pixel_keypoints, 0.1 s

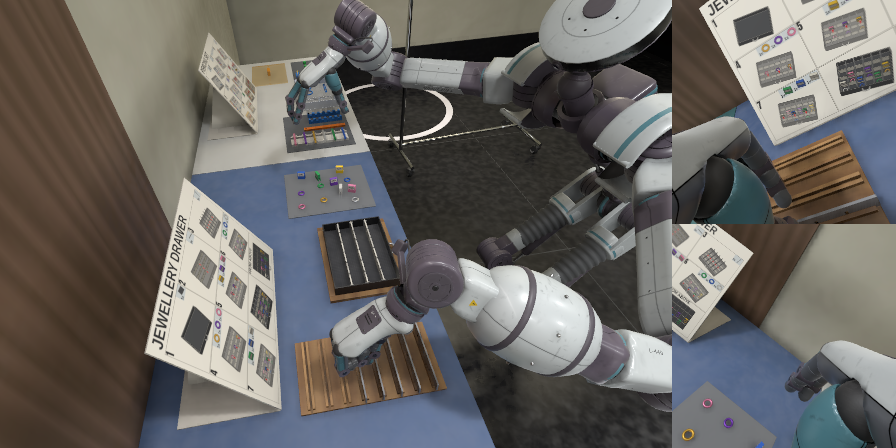R -45 -313 1093, 5 73 68, -96 23 -17, 119, tips 21 -13 152, 30 130 154, 6 130 155. L 44 256 727, 6 73 68, 93 -28 23, 3, tips 22 -41 153, 24 -74 155, 9 -54 93. Base. Camera 742, -5 -73 -68

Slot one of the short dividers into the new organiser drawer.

R480269500t500500500i500500500 L522656514527706511519710513t500493498i501506498m500500497 B500500500
